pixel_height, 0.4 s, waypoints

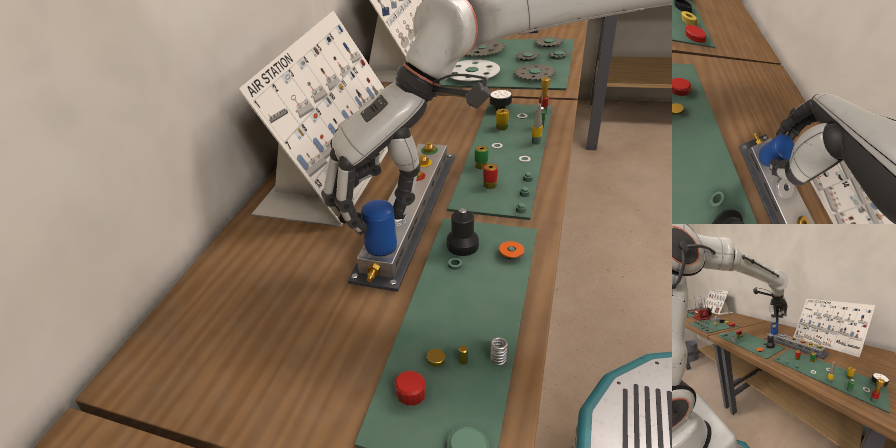R 1 497 707, 0 100 0, -97 0 -23, 42, tips 21 35 177, 33 99 178, 9 99 178, -14 58 84, -30 58 76. Base. Camera 598, -8 58 81, 99 13 0

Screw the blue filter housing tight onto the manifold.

R377212100500519500485t503527493i498487497m500485495r499503496l500502496 B500500500
